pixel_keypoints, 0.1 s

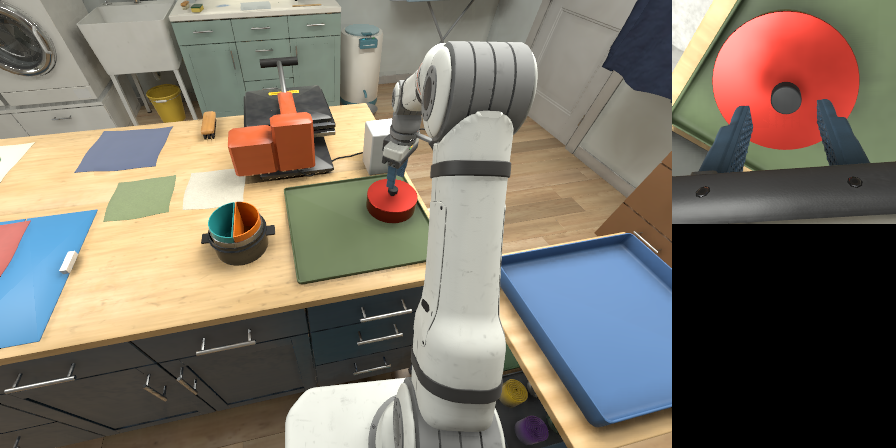R 163 -126 842, 0 68 74, -57 61 -56, 50. Camera 645, 0 -68 -74

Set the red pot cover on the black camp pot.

R563381516
